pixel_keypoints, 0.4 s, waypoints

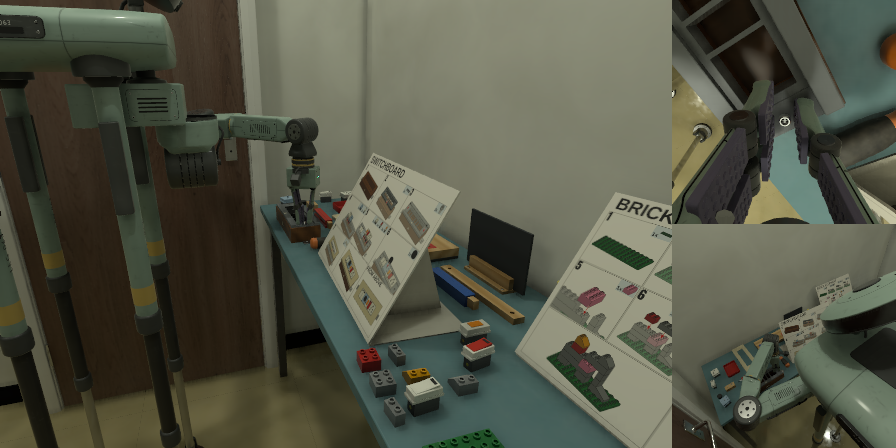R -90 -20 1180, 1 95 32, 98 6 -21, 14. Base. Camera 1184, -1 -95 -32

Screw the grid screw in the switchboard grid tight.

R466428500464489494470488506 B500500500
